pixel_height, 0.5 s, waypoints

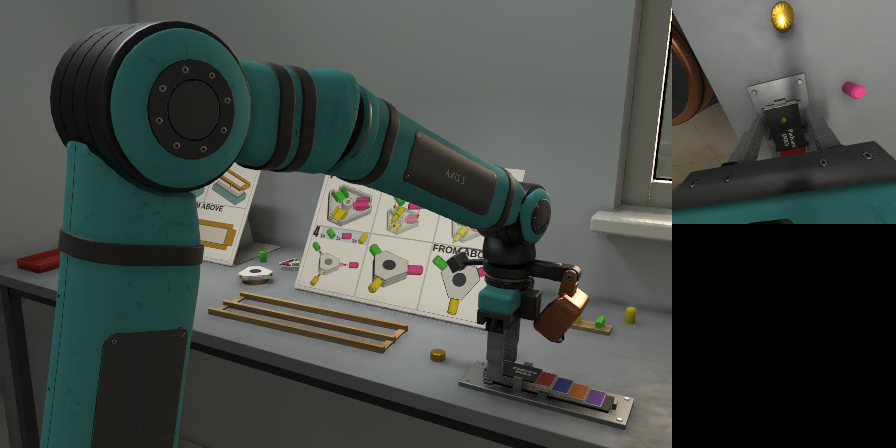R 241 420 852, 0 100 0, 53 0 85, 58. Camera 455, 0 24 97, 100 0 0

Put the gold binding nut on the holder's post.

R496330080500485500503
